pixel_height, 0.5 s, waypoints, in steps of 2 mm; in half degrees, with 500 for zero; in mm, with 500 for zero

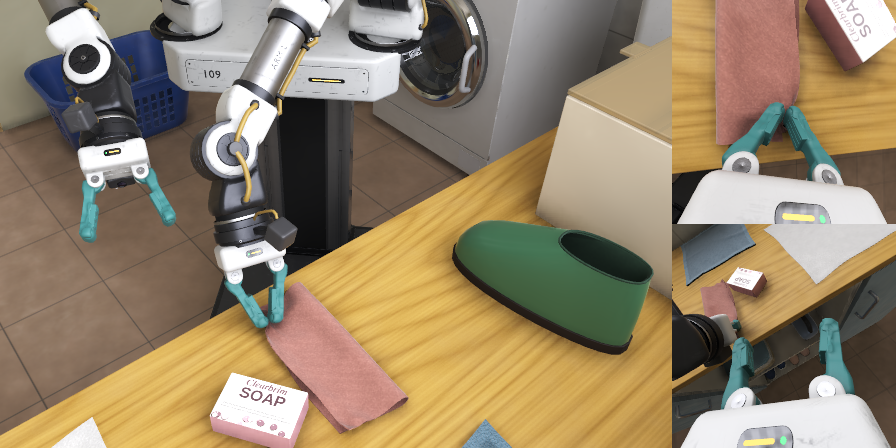R -230 491 559, 27 53 -80, -95 0 -32, 72. L -78 588 509, 24 81 -54, -91 0 -41, 1. Camera 1467, 0 66 75, 100 -1 0

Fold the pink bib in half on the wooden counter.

R127222488 L268305444500500500499
